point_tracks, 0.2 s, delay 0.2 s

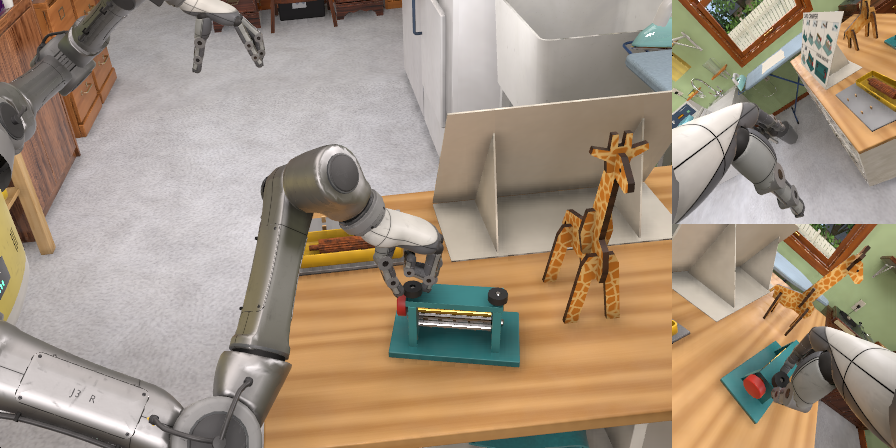R 108 88 1019, 9 83 56, 99 -14 5, 12, tips 16 32 134, 16 72 135, 7 49 67, -11 46 60. L -214 -316 1402, 8 83 55, -98 16 -10, 104, tips 9 10 133, 25 -112 135, 6 -113 135, -11 -113 131. Camera 758, -8 -83 -55
0: (408.0, 214.8, 0.953)
1: (399.6, 286.0, 1.019)
2: (421.6, 282.8, 1.020)
3: (0.016, 0.032, 0.134)
4: (0.016, 0.072, 0.135)
5: (0.007, 0.049, 0.067)
6: (-0.011, 0.046, 0.060)
10: (216.0, 1.7, 1.336)
11: (195.2, 67.1, 1.396)
12: (257.7, 58.3, 1.408)
13: (0.009, 0.010, 0.133)
14: (0.025, -0.112, 0.135)
15: (0.006, -0.113, 0.135)
16: (-0.011, -0.113, 0.131)

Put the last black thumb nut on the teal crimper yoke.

0: (407.9, 214.8, 0.953)
1: (397.1, 286.4, 1.019)
2: (423.9, 282.5, 1.021)
3: (0.014, 0.028, 0.134)
4: (0.016, 0.076, 0.135)
5: (0.007, 0.048, 0.068)
6: (-0.011, 0.046, 0.061)
10: (216.0, 1.7, 1.336)
11: (195.2, 67.1, 1.396)
12: (257.6, 58.3, 1.408)
